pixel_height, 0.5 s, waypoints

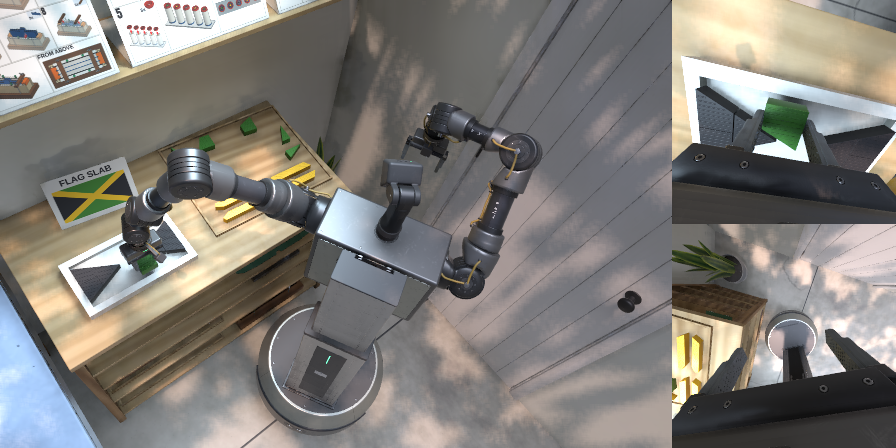R 517 1300 1095, 0 100 0, 93 0 -36, 110. L -333 1499 741, 0 100 0, -77 0 -64, 54. Base. Camera 1574, 15 84 53, 98 -17 0

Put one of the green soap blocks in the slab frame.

R419160274 L146265049500500500496 B500500500
